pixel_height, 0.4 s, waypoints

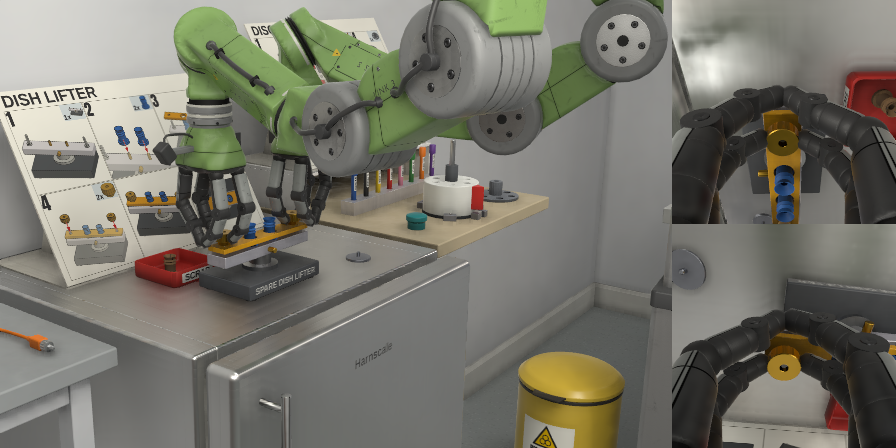R -48 333 1256, 0 100 0, -49 0 -87, 0, tips 18 -4 146, 18 7 146, -18 18 146, -18 -18 146. L -163 330 1138, 0 100 0, -76 0 65, 0, tips 19 5 145, 18 -6 146, -18 -18 146, -18 17 146. Base. Camera 422, 0 27 96, 100 -1 0

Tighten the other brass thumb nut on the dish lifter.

R301213090500500500501t500509496i500487493m500487495r500514495 L209232092501572500500t500484491i500524486m500524489r500475489 B500500500
